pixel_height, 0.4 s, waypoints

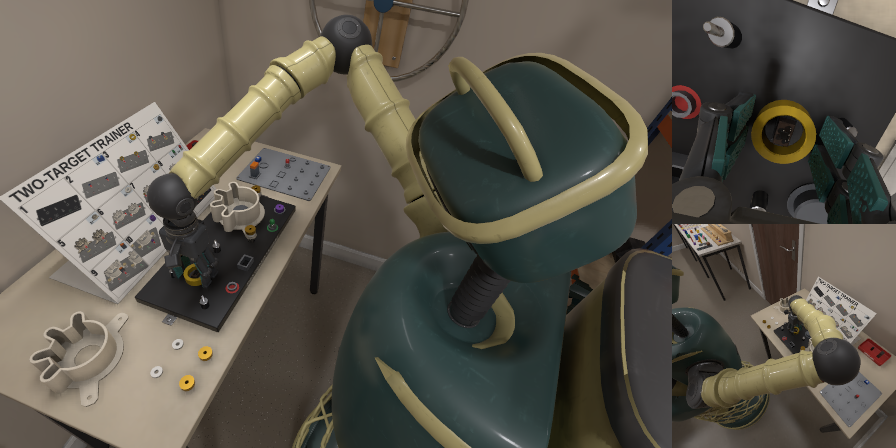R -266 693 509, 0 100 0, -95 0 31, 63. Base. Camera 737, 7 70 71, 100 -9 0

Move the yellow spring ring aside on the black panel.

R195270043500500500460 B500500500
